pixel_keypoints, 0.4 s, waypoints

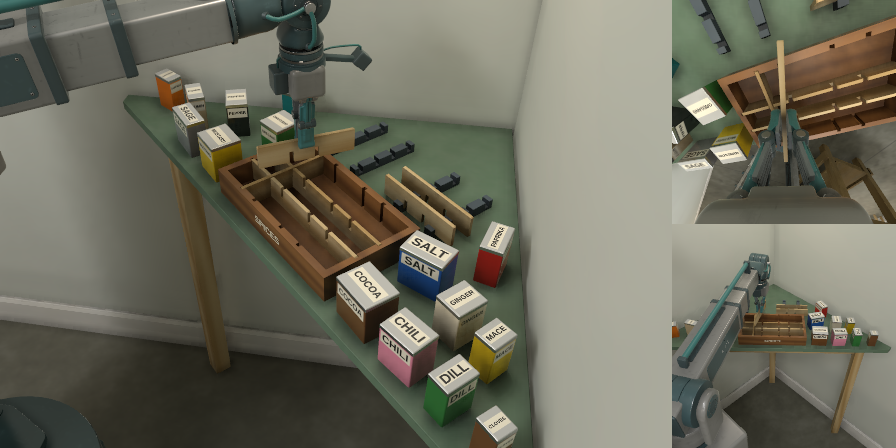R -50 -138 1043, 0 75 66, 35 62 -70, 5. Camera 711, 0 -75 -66

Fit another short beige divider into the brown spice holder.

R454281486454379485461388489
